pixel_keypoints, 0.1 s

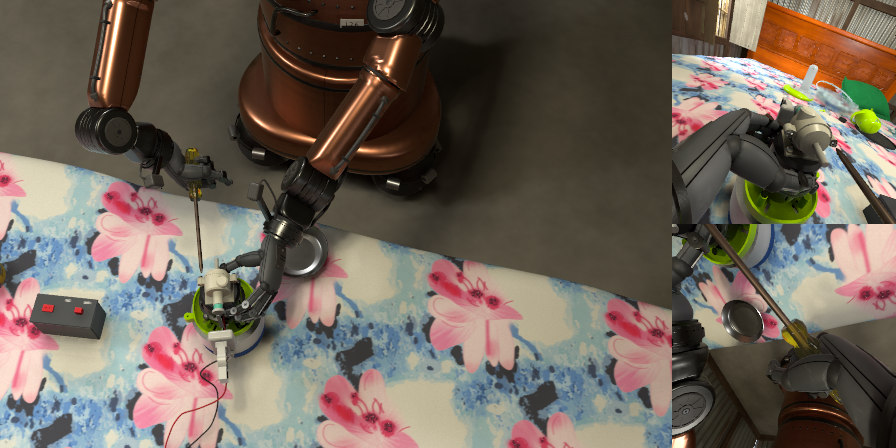R -174 -82 1284, 97 -3 24, -20 47 86, 0, tips 26 44 97, 17 33 55, 5 33 55, -8 28 50. L -171 108 1217, -87 47 14, -37 -83 42, 56, tips 12 -4 105, 18 -72 106, 3 -72 105, -11 -76 102. Camera 1273, 1 -45 -89

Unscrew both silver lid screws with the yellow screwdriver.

R318430499394423499393433499t500501500i500502494m500502494r500504498 L456549500383577498395627503t501467495i499520498m500511498r501506501
